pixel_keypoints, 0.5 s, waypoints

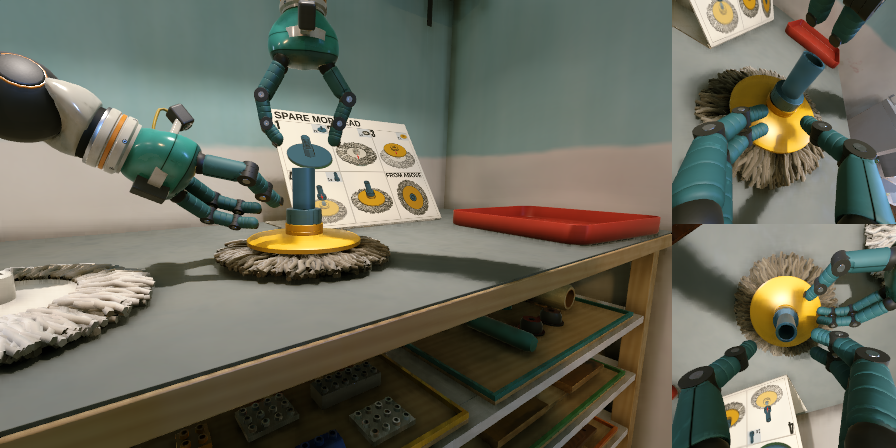R -41 -119 434, 0 99 14, -98 3 -19, 59, tips 0 -39 145, 12 37 146, -12 37 146. L -98 -22 408, 74 36 56, 66 -32 -68, 35, tips 0 27 146, 12 -25 147, -12 -25 147. Base. Camera 111, 0 -99 -14

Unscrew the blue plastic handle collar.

R467223500500367501437365499t500500500i500500500m500500500 L332428521444481485419485547t500514500i500486500m500486500
